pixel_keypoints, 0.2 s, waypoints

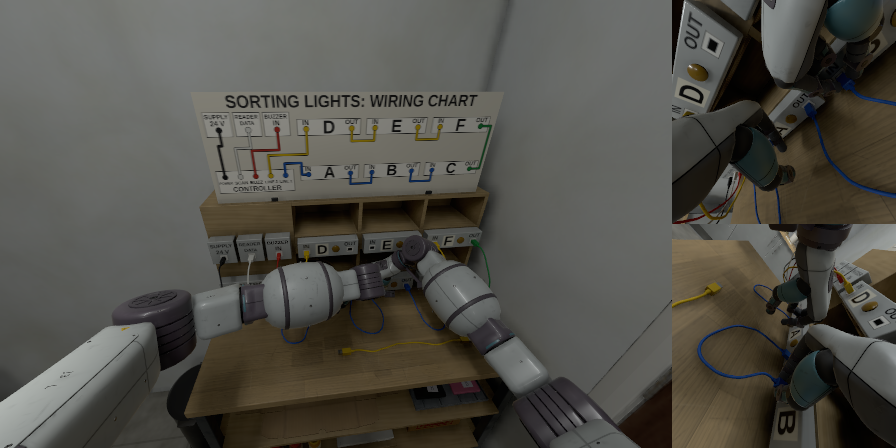R 123 236 892, -7 66 75, -100 -6 -4, 2, tips 21 41 153, 24 71 155, 9 56 79. L -19 269 826, -39 82 43, 27 55 -79, 14, tips 22 -34 153, 23 -82 155, 9 -54 93. Base. Head 0 29. Camera 695, 0 -88 -48

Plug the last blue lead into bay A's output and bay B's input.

R539569505535595505532594505t503531488i506471486m500500501 L508580502495622506492614497t500501500i500500500m500500499 B500500500
